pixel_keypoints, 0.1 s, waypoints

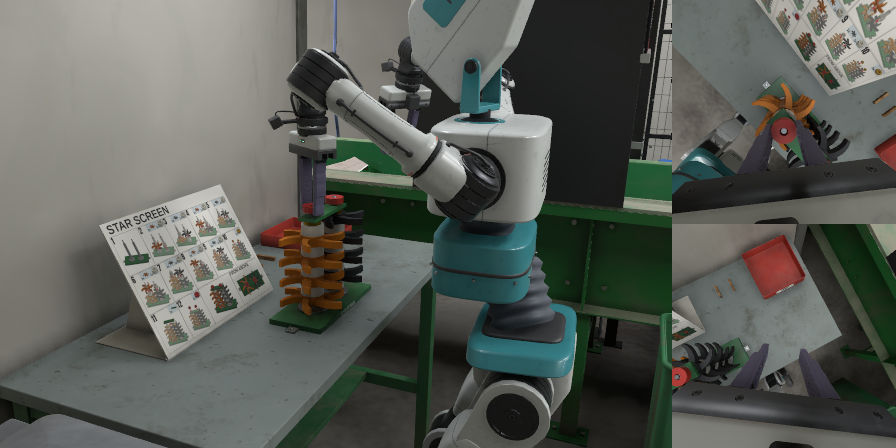R 157 -203 1752, -13 86 49, 87 -13 47, 57. L -53 -37 1478, 0 96 27, -54 -23 81, 41. Base. Camera 630, 1 -96 -27

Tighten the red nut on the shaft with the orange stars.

R566321500 L475395500473470499479478501 B500500500
